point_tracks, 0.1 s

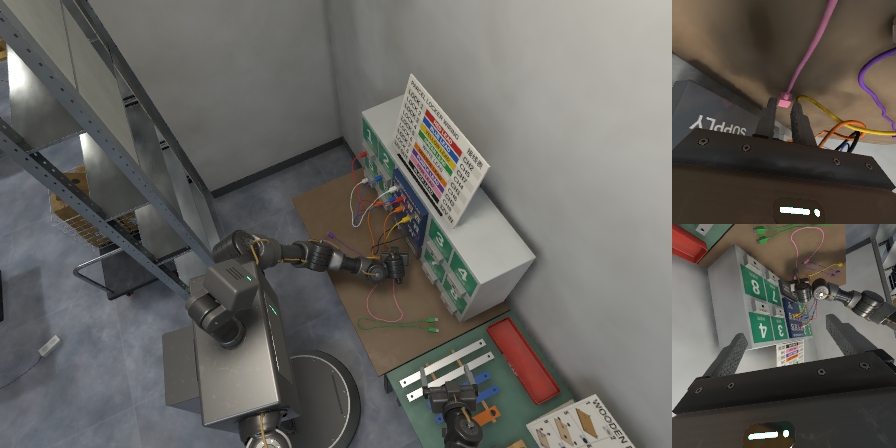R 303 411 1170, 2 -43 90, -99 8 6, 110. L 247 117 1775, 13 -21 97, -99 -2 12, 21. Base. Camera 1643, -10 -49 -86
0: (453.6, 405.6, 1.062)
1: (467.2, 368.9, 1.166)
2: (420.1, 371.7, 1.174)
10: (393.5, 259.1, 1.658)
11: (388.4, 250.6, 1.777)
12: (398.1, 250.9, 1.772)
base: (0.000, 0.000, 0.000)

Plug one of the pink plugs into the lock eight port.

0: (453.5, 405.5, 1.062)
1: (467.1, 368.7, 1.166)
2: (420.0, 371.6, 1.174)
10: (393.6, 258.9, 1.663)
11: (388.4, 250.5, 1.782)
12: (398.1, 250.7, 1.777)
base: (0.000, 0.000, 0.001)
